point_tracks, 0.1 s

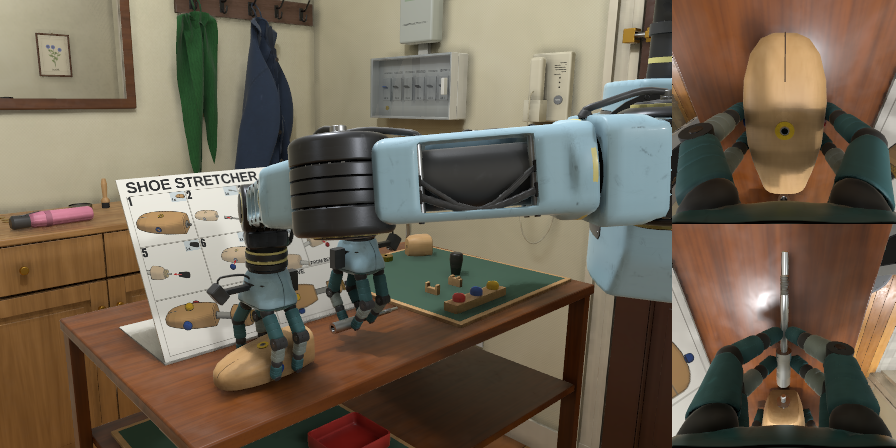R 37 151 950, 2 98 21, 64 15 -75, 1, tips 19 -9 130, 19 9 130, -19 13 131, -19 -15 131. L -97 193 847, 0 98 21, -63 -16 76, 72, tips 19 45 131, 19 -44 131, -19 -42 131, -19 43 131. Base. Camera 387, 0 -98 -21
0: (356.8, 244.2, 0.924)
1: (353.2, 313.5, 0.958)
2: (361.9, 317.1, 0.942)
3: (0.019, -0.009, 0.130)
4: (0.019, 0.009, 0.130)
5: (-0.019, 0.013, 0.131)
6: (-0.019, -0.015, 0.131)
10: (266.2, 276.1, 0.822)
11: (252.0, 345.0, 0.882)
12: (286.6, 365.9, 0.812)
13: (0.019, 0.045, 0.131)
14: (0.019, -0.044, 0.131)
15: (-0.019, -0.042, 0.131)
16: (-0.019, 0.043, 0.131)
base: (0.000, 0.000, 0.000)

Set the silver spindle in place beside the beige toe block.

0: (349.9, 254.4, 0.917)
1: (345.8, 324.1, 0.949)
2: (353.9, 327.7, 0.934)
3: (0.019, 0.005, 0.124)
4: (0.019, -0.012, 0.120)
5: (-0.019, -0.008, 0.120)
6: (-0.019, 0.006, 0.121)
10: (266.9, 278.2, 0.823)
11: (255.1, 348.3, 0.878)
12: (284.3, 366.1, 0.819)
13: (0.019, 0.030, 0.130)
14: (0.019, -0.019, 0.128)
15: (-0.019, -0.017, 0.128)
16: (-0.019, 0.018, 0.128)
